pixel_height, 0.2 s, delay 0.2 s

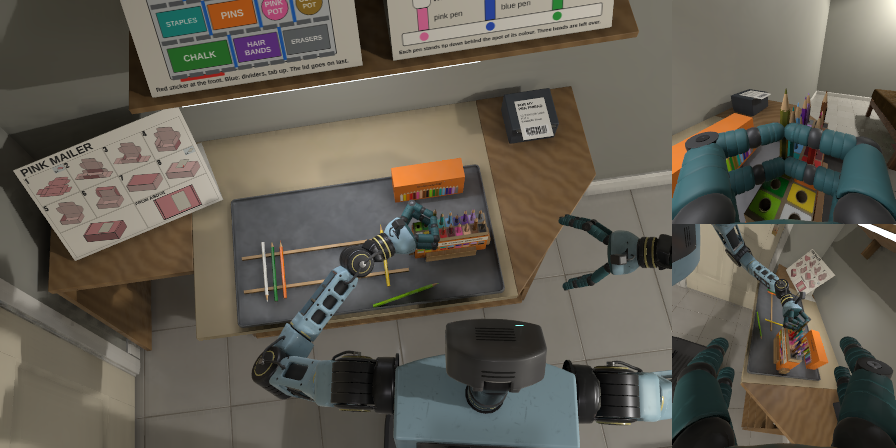R 327 1411 506, -87 45 20, -5 -49 87, 112, tips 19 -66 131, 19 66 131, -19 66 131, -19 -66 131. L 75 1580 665, 86 9 50, 51 -1 -86, 0, tips 19 8 108, 19 -7 108, -19 -5 106, -19 6 107. Base. Camera 1729, -10 92 38, 99 10 0

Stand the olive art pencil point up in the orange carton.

R569251318i500500500m500500500r500500499 L436216149500500500505t500503500i500497500m500496500r500503500 B500500500
